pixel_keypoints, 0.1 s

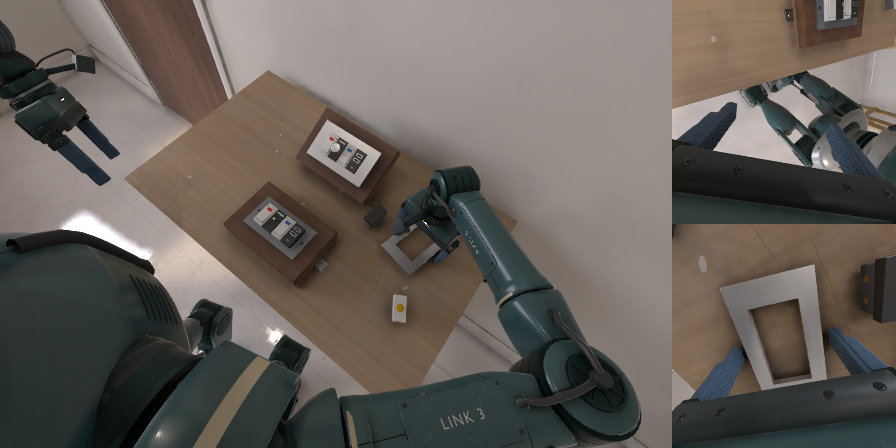R 185 32 691, -2 44 90, -64 -70 33, 104. L -404 -107 551, 36 68 64, 40 51 -76, 110. Base. Camera 647, 2 -44 -90

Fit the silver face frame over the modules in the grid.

R599482500596541509569501490 L205313500 B500500500
